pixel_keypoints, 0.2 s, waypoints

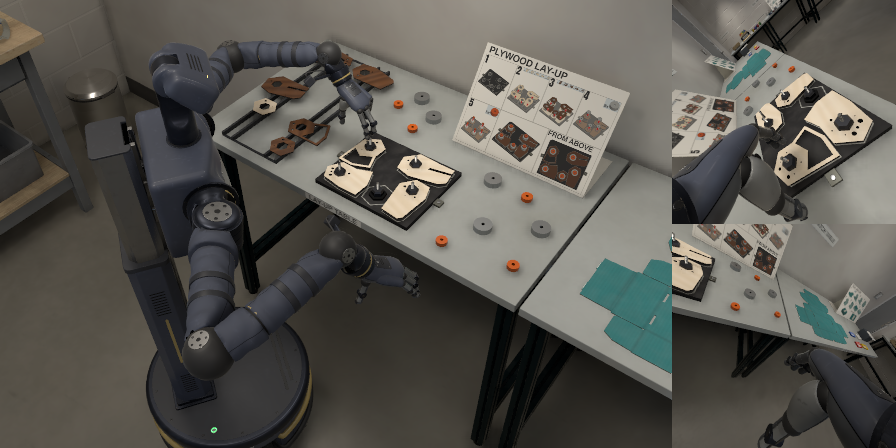R 106 148 1514, 4 69 72, 95 -25 19, 96, tips 15 -12 123, 21 106 124, 4 106 125, -13 107 122, -28 104 102. L 57 -281 2017, 5 70 72, -74 -45 50, 89, tips 15 5 124, 23 -98 125, 6 -99 125, -10 -40 62, -21 -39 56. Base. Camera 1351, -4 -69 -72

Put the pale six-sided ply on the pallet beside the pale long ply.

R548546500522610500572589500t500500500 L500291513491332512514353513t500500500i500501500m500501500r500500502l501500502 B500500500
